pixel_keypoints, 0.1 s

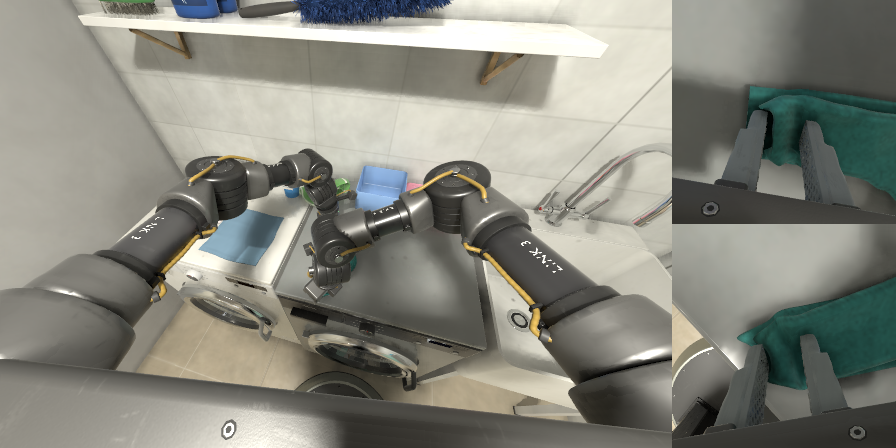R -42 187 662, -15 45 88, 67 -61 42, 26. L 12 31 794, 27 64 72, 17 71 -69, 26. Base. Head 5 50. Camera 948, 0 -64 -77

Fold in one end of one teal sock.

R488580496477604494490584500 L493476504503519499500502508 B500500500
